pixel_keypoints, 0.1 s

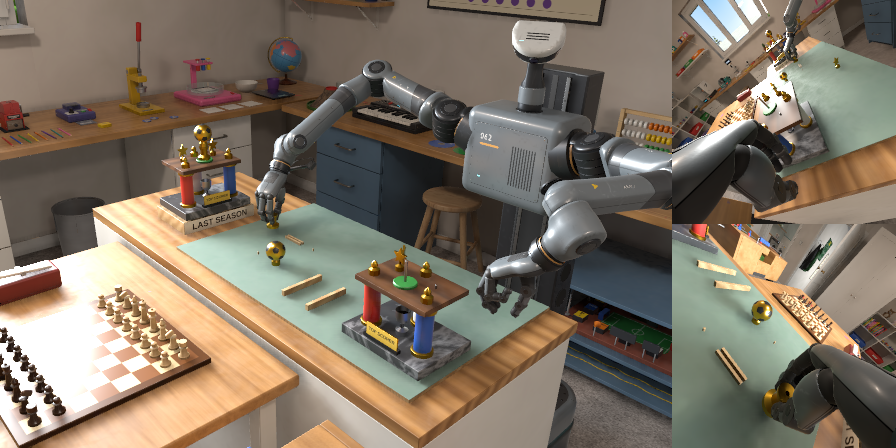R -189 -19 1865, -4 92 38, -50 31 -81, 13, tips 16 31 123, 25 61 125, 6 59 124, -13 41 58. L 322 157 1186, -2 91 40, 85 23 -48, 22, tips 17 -28 123, 25 -66 125, 6 -66 124, -13 -40 67. Base. Camera 799, 2 -91 -40

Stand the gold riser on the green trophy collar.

R441428480442484478439488483t502519494i499488496m500492496r500500500 L676537500680627499656617501t500500500i500500500m500501500r500500500 B500500500
